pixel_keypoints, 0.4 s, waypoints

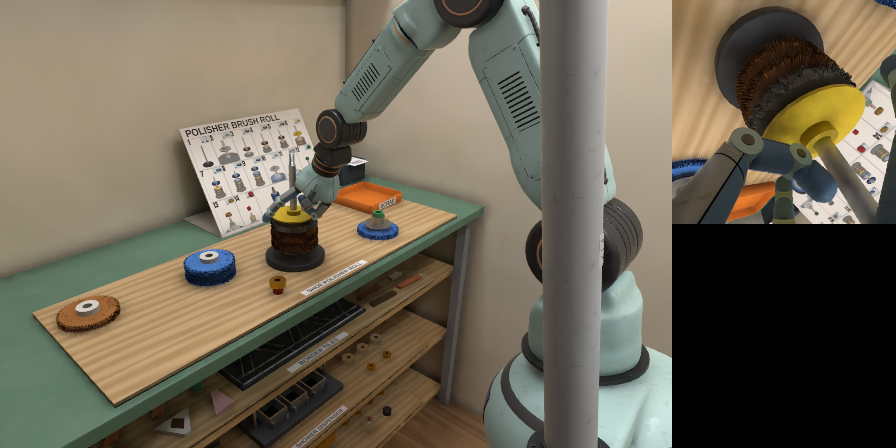R -72 -8 1075, -33 70 64, -65 -65 38, 113, tips 0 26 96, 73 42 146, -73 42 146. Base. Camera 535, 0 -92 -40

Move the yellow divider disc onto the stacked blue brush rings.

R483432500483519503452469497t500500501i486492505m513492505 B500500500
